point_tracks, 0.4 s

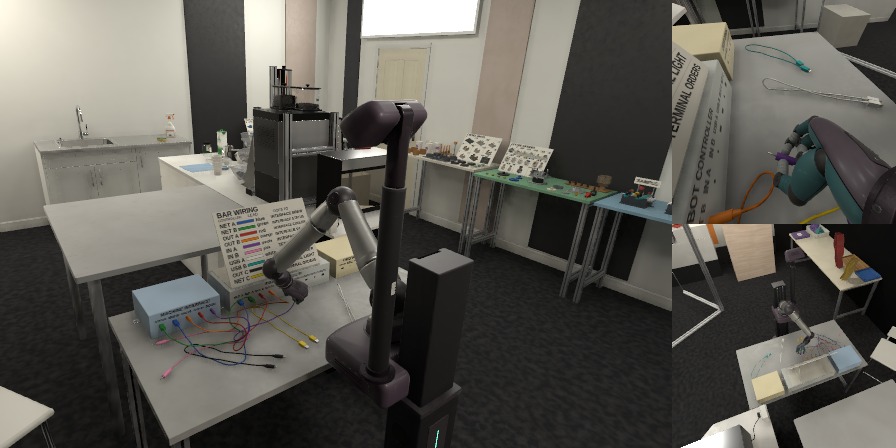R -165 287 1667, -27 59 76, 96 18 20, 0, tips 17 34 106, 19 55 108, 6 45 62, -10 43 56, -22 42 51. Base. Camera 901, 4 -94 -34
0: (299.3, 280.9, 1.576)
1: (290.6, 295.4, 1.665)
2: (295.7, 296.2, 1.670)
3: (0.017, 0.034, 0.106)
4: (0.019, 0.055, 0.108)
5: (0.006, 0.045, 0.062)
6: (-0.010, 0.043, 0.056)
7: (-0.022, 0.042, 0.051)
base: (0.000, 0.000, 0.000)

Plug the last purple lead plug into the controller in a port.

0: (299.4, 274.0, 1.632)
1: (284.7, 292.8, 1.692)
2: (289.0, 292.9, 1.703)
3: (0.020, 0.049, 0.098)
4: (0.022, 0.041, 0.098)
6: (-0.010, 0.044, 0.055)
7: (-0.021, 0.041, 0.051)
